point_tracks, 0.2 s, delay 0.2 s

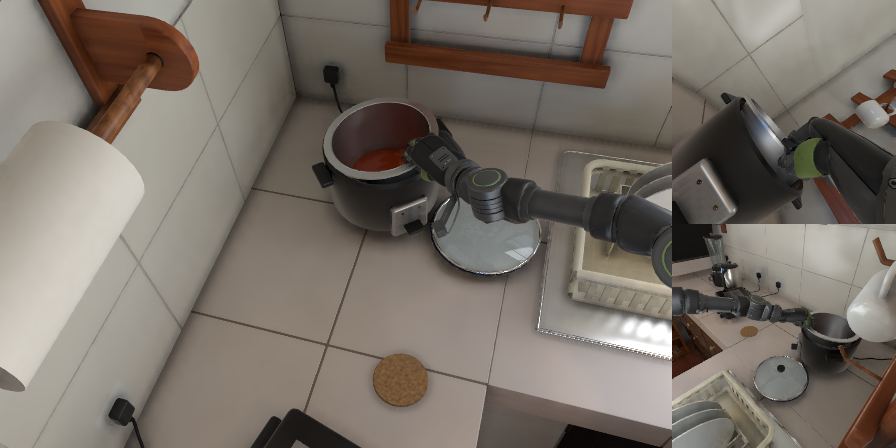R 153 -111 1170, -9 7 99, -58 -81 1, 0, tips 15 52 110, 24 70 114, 6 66 114, -12 48 56, -26 46 51. Camera 1979, -10 -59 -80
0: (431.5, 152.2, 1.051)
1: (419.2, 168.4, 1.170)
2: (413.0, 159.8, 1.170)
3: (0.015, 0.052, 0.110)
4: (0.024, 0.070, 0.114)
5: (0.006, 0.066, 0.114)
6: (-0.012, 0.048, 0.056)
7: (-0.026, 0.046, 0.051)

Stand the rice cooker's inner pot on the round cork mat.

0: (423.3, 142.0, 1.049)
1: (421.9, 170.2, 1.162)
2: (414.8, 162.5, 1.167)
3: (0.024, 0.079, 0.091)
4: (0.023, 0.053, 0.110)
5: (0.005, 0.044, 0.102)
6: (-0.012, 0.047, 0.056)
7: (-0.025, 0.046, 0.051)
